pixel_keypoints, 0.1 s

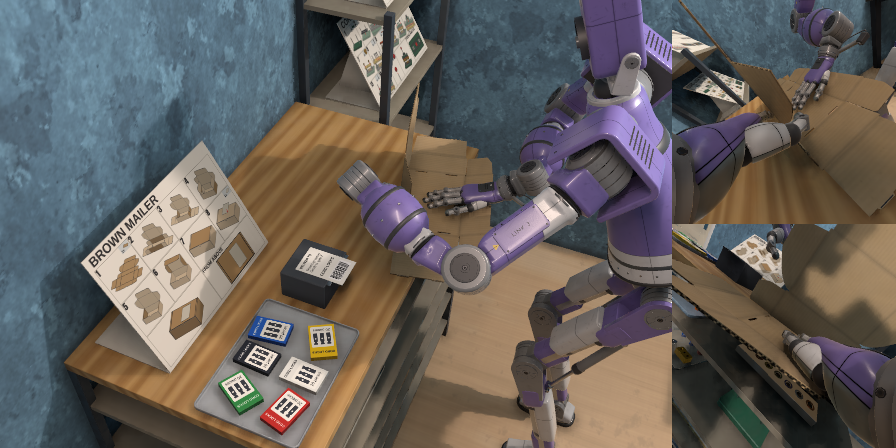R 324 -8 1902, -34 66 67, -94 -32 -15, 30, tips 55 104 74, 27 143 97, 4 154 102, -18 145 97. L 101 -6 1714, 0 74 68, -38 63 -68, 59, tips 73 -75 81, 27 -144 97, 4 -153 102, -18 -145 97. Base. Camera 2067, 0 -73 -68

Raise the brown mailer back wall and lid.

R642449504629501503616496505t500500500i501497503m501482516r501496504 L535435503527511502539477504t500500500i501499499m500500499
